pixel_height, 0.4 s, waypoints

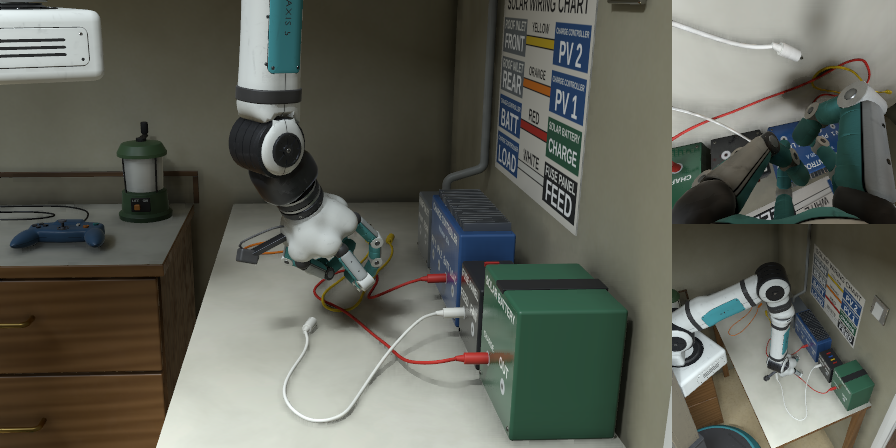R 18 371 1013, 39 82 42, 56 -57 60, 40, tips 0 28 100, 26 -8 108, 17 23 147, -17 23 147, -25 -8 109. Base. Camera 456, 0 28 96, 100 0 0

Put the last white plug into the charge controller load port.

R308287065500445501499i500500500m500500500r500500500l501500500 B500500500
